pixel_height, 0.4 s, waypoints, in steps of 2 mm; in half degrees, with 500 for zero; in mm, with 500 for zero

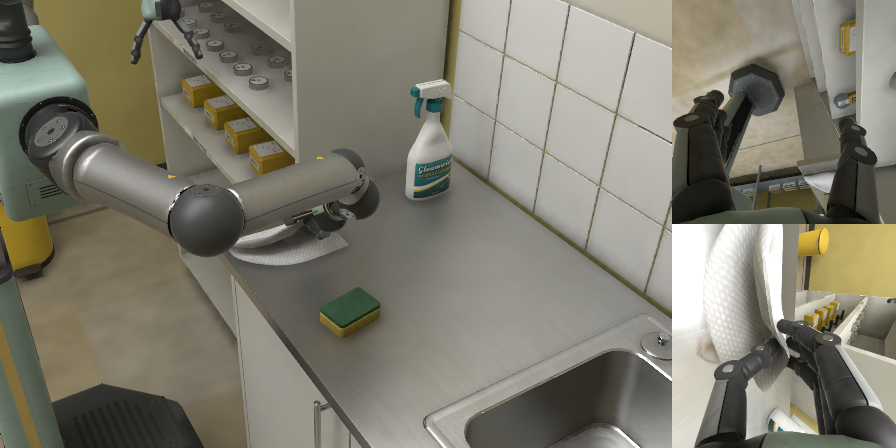R -57 886 1283, -40 62 67, -38 -78 49, 5, tips 0 -13 145, 23 2 147, 0 10 149, -23 1 146. L -406 767 1790, 2 99 -14, 100 0 8, 126, tips 0 76 145, 23 -74 147, 0 -74 147, -23 -74 147. Camera 1875, 0 58 82, 100 0 0

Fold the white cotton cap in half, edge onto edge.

R308219490505499503495t500507497i500496498m500490496r500500500 L166053554
